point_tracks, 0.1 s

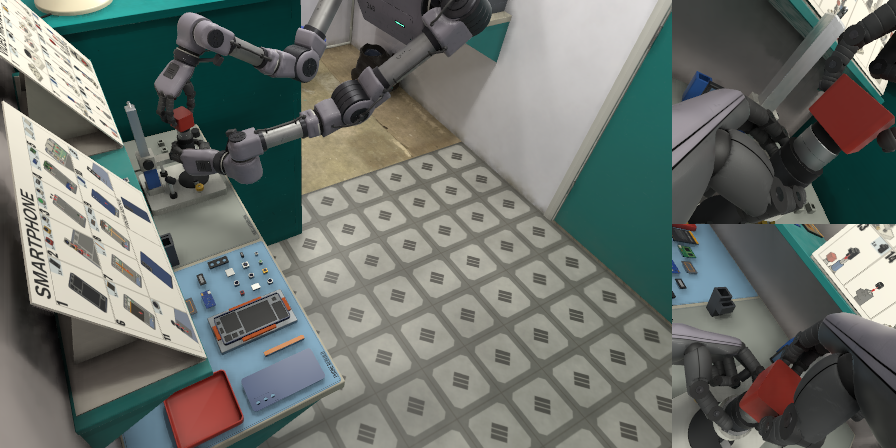R -417 -292 1277, -9 68 73, -56 57 -60, 48, tips 15 16 124, 23 79 125, 5 78 126, -12 41 58, -27 37 54. L -419 -225 1339, -48 -49 73, 88 -30 37, 37, tips 15 -22 124, 23 -74 125, 5 -74 125, -12 -43 56, -28 -40 51. Base. Camera 1857, 5 -68 -73
0: (172.6, 73.9, 1.189)
1: (189.2, 109.0, 1.297)
2: (170.2, 120.0, 1.257)
3: (0.015, 0.016, 0.124)
4: (0.023, 0.079, 0.125)
5: (0.005, 0.078, 0.126)
6: (-0.012, 0.041, 0.058)
7: (-0.027, 0.037, 0.054)
10: (197.6, 159.9, 1.252)
11: (196.1, 140.8, 1.350)
12: (175.9, 145.7, 1.328)
13: (0.015, -0.022, 0.124)
14: (0.023, -0.074, 0.125)
15: (0.005, -0.074, 0.125)
16: (-0.012, -0.043, 0.056)
17: (-0.028, -0.040, 0.051)
base: (0.000, 0.000, 0.000)

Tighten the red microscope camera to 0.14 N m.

0: (172.6, 73.2, 1.190)
1: (185.6, 105.5, 1.305)
2: (174.3, 122.8, 1.248)
3: (0.015, 0.006, 0.124)
4: (0.024, 0.089, 0.125)
5: (0.005, 0.087, 0.126)
6: (-0.012, 0.040, 0.062)
7: (-0.027, 0.037, 0.058)
10: (197.5, 159.9, 1.252)
11: (193.6, 141.4, 1.347)
12: (178.5, 145.1, 1.331)
13: (0.017, -0.051, 0.115)
14: (0.024, -0.061, 0.122)
15: (0.004, -0.058, 0.120)
